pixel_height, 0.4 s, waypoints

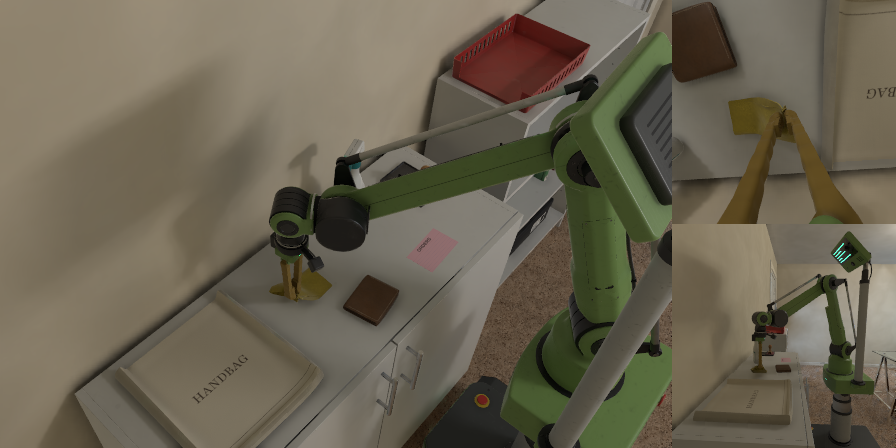R -55 1184 874, 0 100 1, -57 1 -82, 2. Camera 1258, 3 74 67, 100 -4 0

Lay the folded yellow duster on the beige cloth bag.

R236330085500500500498
